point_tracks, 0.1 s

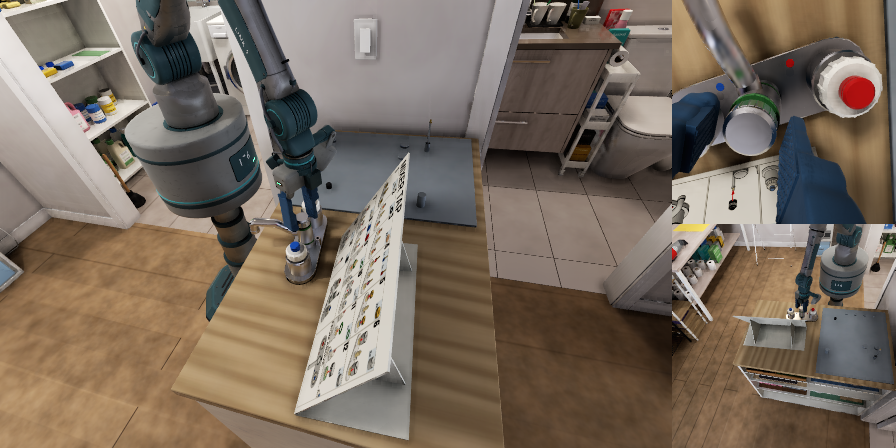R -63 -26 768, 9 71 70, 69 -55 47, 48. Base. Camera 615, -8 -71 -70
0: (300.7, 170.8, 0.684)
1: (298.3, 219.8, 0.752)
2: (318.9, 204.7, 0.784)
base: (0.000, 0.000, 0.000)

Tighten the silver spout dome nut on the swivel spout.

0: (299.6, 170.4, 0.686)
1: (298.8, 220.1, 0.751)
2: (316.2, 203.4, 0.788)
